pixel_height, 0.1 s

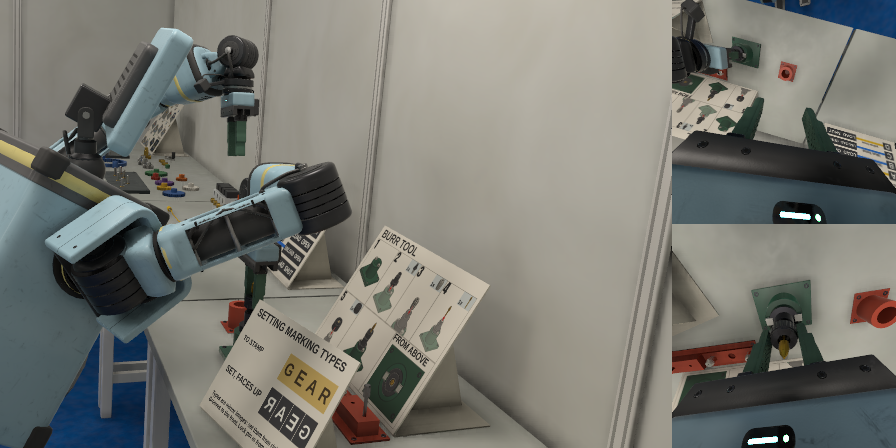R -117 502 1494, 0 100 0, -43 0 90, 35. L -195 243 1716, 6 99 -15, -36 16 92, 55. Camera 634, 2 22 98, 100 -9 0

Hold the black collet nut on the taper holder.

R253298132500500500494 L235150391
